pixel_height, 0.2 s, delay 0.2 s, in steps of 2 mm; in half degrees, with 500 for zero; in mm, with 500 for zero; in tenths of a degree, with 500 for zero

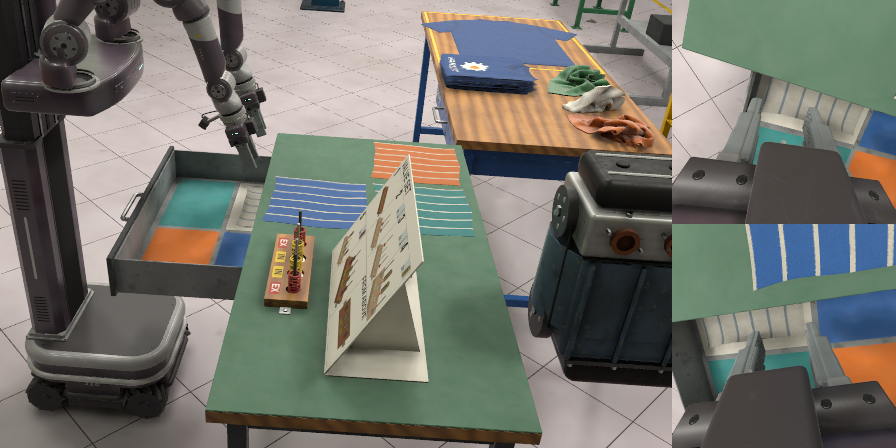R -178 846 1758, 34 94 6, -1 7 -100, 46. L -172 846 1971, 35 94 -4, 9 -8 -99, 46. Base. Camera 1732, 3 51 86, 100 -6 0

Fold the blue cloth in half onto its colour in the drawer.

R255156446510528509500 L264126447511530505500 B500500500
